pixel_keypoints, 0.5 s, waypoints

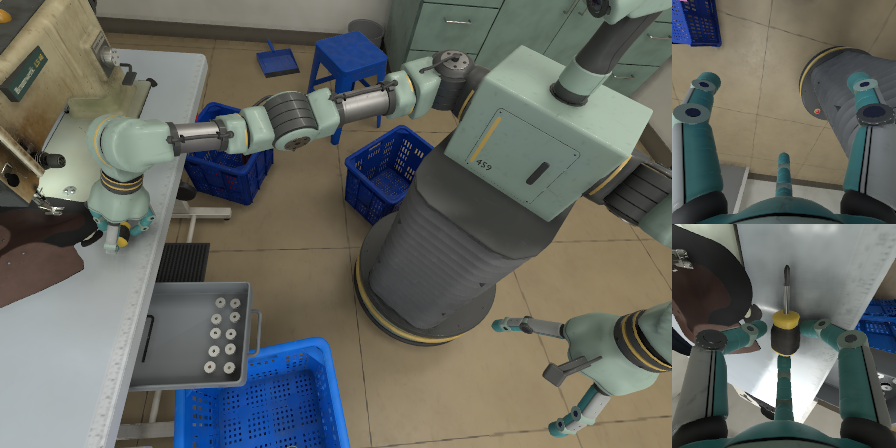R -435 20 651, -47 60 64, 83 56 9, 44, tips 0 -30 146, 26 15 146, -26 15 146. L 314 207 480, -10 52 85, -74 -61 29, 142, tips 0 82 147, 71 -41 147, -71 -41 147. Camera 734, 10 -52 -85

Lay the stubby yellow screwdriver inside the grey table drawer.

R287459498268499500298529503t500500500i503501501m500500500 L778684500
